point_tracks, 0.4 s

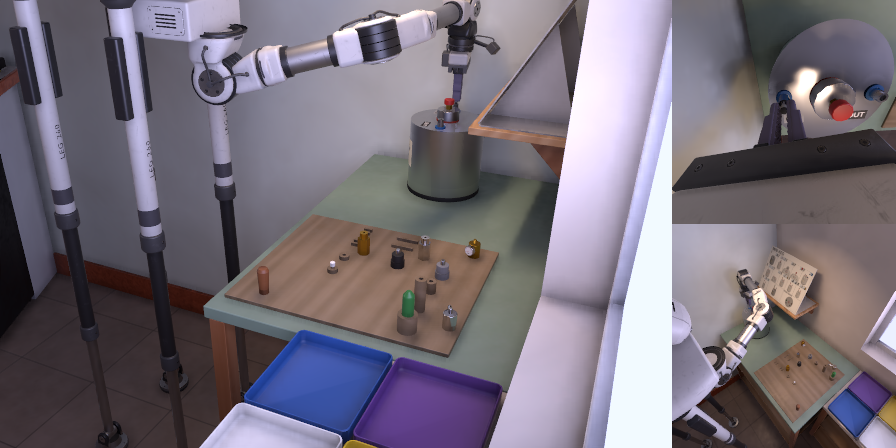R 318 -338 1770, 0 89 46, -26 44 -86, 10. Base. Camera 741, 0 -89 -46
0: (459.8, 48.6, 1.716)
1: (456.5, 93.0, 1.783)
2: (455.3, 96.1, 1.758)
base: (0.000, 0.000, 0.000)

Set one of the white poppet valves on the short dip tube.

0: (459.7, 49.8, 1.717)
1: (456.3, 94.7, 1.781)
2: (455.4, 96.8, 1.763)
